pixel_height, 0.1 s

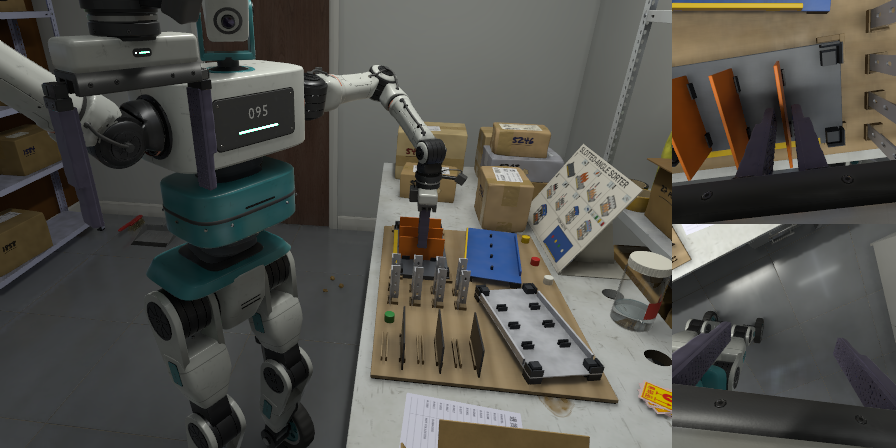R -202 196 478, 0 100 0, -64 0 -76, 128. L 245 599 1131, 0 100 0, -14 0 -99, 20. Base. Camera 684, 0 44 90, 100 -1 0

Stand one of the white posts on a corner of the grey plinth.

R154193488 L421238091
